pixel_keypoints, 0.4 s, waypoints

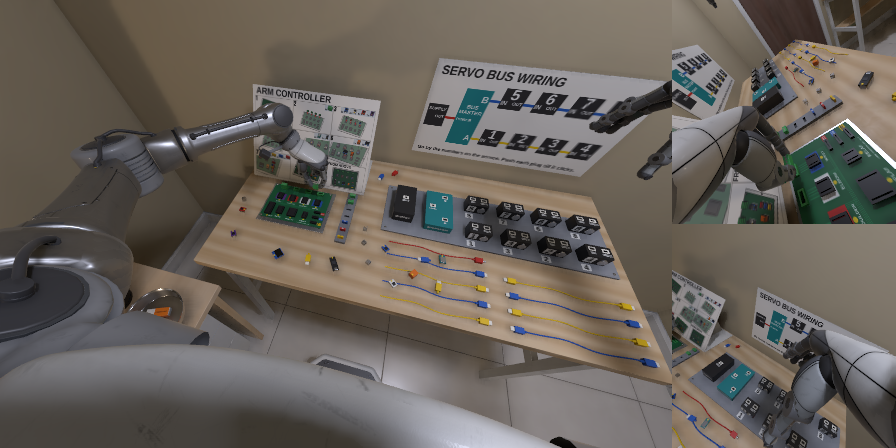R 485 -133 414, -29 53 79, 8 -81 58, 104, tips 9 -10 133, 25 112 135, 6 113 135, -11 113 131. L -65 -129 792, 4 58 81, -98 -14 14, 6, tips 16 -35 134, 17 -65 135, 7 -48 68, -11 -46 60. Base. Head 14 54. Camera 651, 0 -58 -82

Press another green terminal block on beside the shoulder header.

R878274499807419499763350500m500500500 L452390541456433535461434537t502483494i502516494m500500500r500501501 B500501500 E500500
